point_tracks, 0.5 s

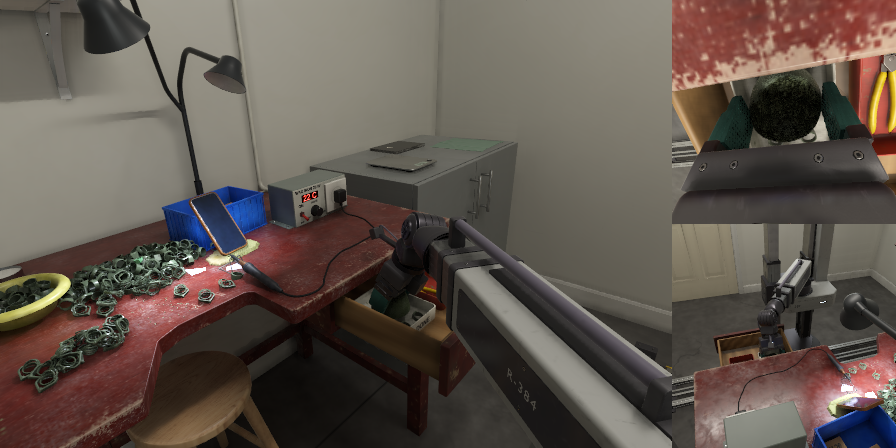R 116 151 819, -25 75 61, 70 -30 65, 76. Camera 1147, -6 -93 -37
0: (410.5, 255.0, 0.746)
1: (375.4, 304.2, 0.788)
2: (402.7, 285.2, 0.851)

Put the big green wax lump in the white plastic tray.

0: (410.4, 259.8, 0.750)
1: (376.9, 307.5, 0.796)
2: (401.3, 290.2, 0.851)
